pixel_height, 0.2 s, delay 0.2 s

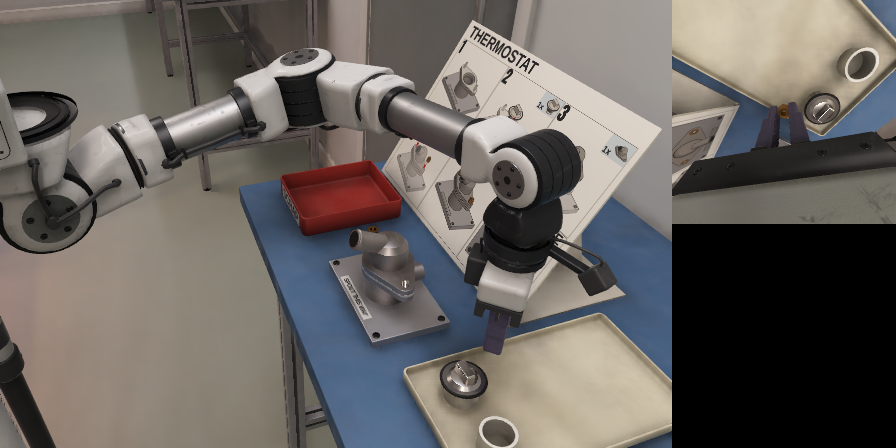R 188 509 486, 0 100 0, -42 0 -91, 14. Camera 568, 0 58 81, 100 0 0

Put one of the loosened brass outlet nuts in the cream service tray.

R500346045500517500490
